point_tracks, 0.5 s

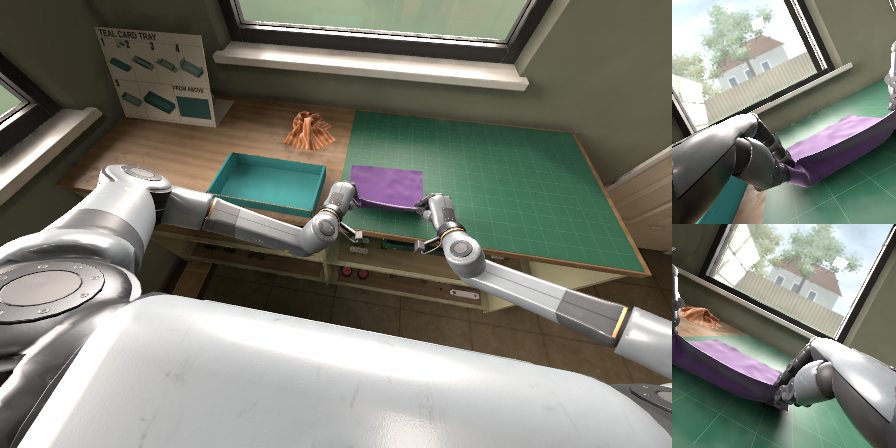R 255 -51 680, -16 -10 98, 14 -99 -7, 0, tips 15 39 125, 24 51 125, 6 52 127, -13 48 121. L 56 -80 697, 34 -2 94, -14 99 7, 0, tips 13 -38 124, 24 -48 124, 6 -51 126, -13 -47 121. Base. Head 10 60. Camera 1417, 0 -50 -87
0: (444.1, 207.3, 0.562)
1: (418.3, 209.5, 0.681)
2: (419.4, 203.0, 0.680)
3: (0.015, 0.039, 0.125)
4: (0.024, 0.051, 0.125)
5: (0.006, 0.052, 0.127)
6: (-0.013, 0.048, 0.121)
10: (340.8, 193.0, 0.585)
11: (352.7, 200.4, 0.698)
12: (353.6, 194.0, 0.697)
13: (0.013, -0.038, 0.124)
14: (0.024, -0.048, 0.124)
15: (0.006, -0.051, 0.126)
16: (-0.013, -0.047, 0.121)
base: (0.000, 0.000, 0.000)
head: (0.175, 1.048)

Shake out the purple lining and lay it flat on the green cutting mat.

0: (441.0, 218.0, 0.562)
1: (416.2, 217.6, 0.681)
2: (417.3, 211.0, 0.679)
3: (0.018, 0.059, 0.119)
4: (0.023, 0.043, 0.122)
5: (0.006, 0.044, 0.123)
10: (340.3, 204.2, 0.584)
11: (352.0, 208.7, 0.698)
12: (352.9, 202.4, 0.696)
13: (0.018, -0.052, 0.119)
14: (0.023, -0.041, 0.121)
15: (0.006, -0.046, 0.123)
16: (-0.012, -0.047, 0.121)
head: (0.172, 1.046)
